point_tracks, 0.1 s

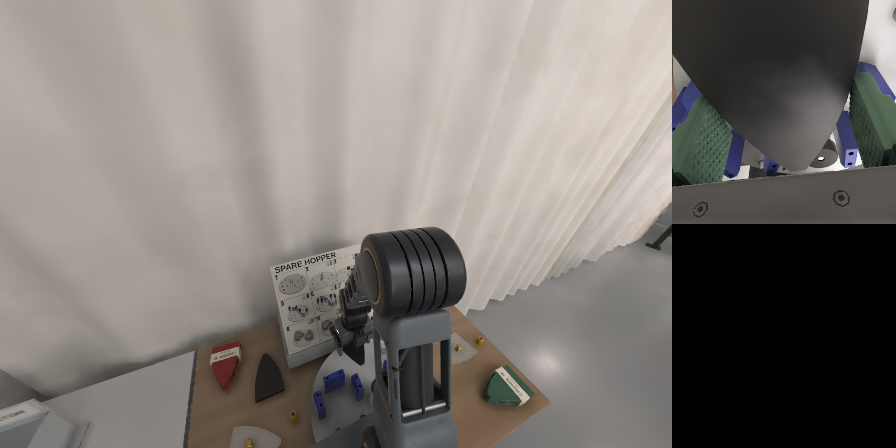R 50 355 676, 1 84 54, 91 -22 34, 81. Base. Camera 1643, 0 -84 -54
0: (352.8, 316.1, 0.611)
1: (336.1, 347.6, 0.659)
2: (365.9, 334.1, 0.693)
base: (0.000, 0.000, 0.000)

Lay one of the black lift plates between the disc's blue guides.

0: (335.1, 317.0, 0.603)
1: (320.5, 347.8, 0.652)
2: (349.0, 336.0, 0.682)
